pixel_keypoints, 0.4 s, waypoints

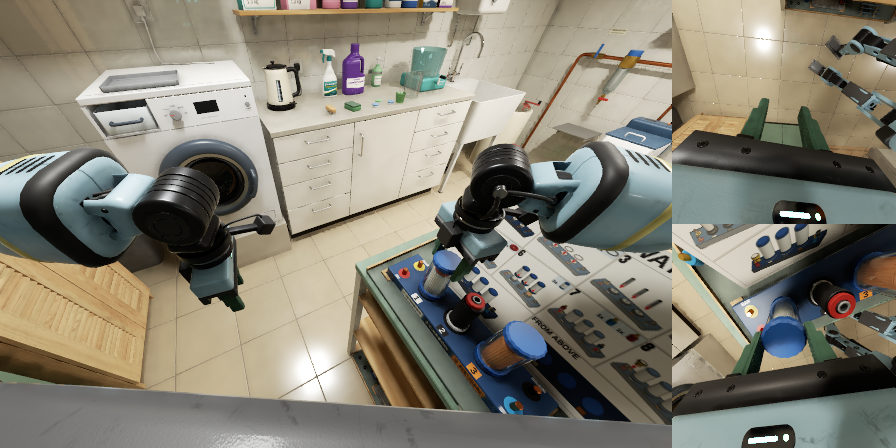R 230 80 462, 0 71 71, 25 69 -69, 55. L -183 126 412, 0 71 71, 32 67 -67, 42. Base. Head 3 45. Camera 1395, 0 -71 -71

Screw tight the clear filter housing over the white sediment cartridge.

R633494501603531513616585487 L375540501 B500500500
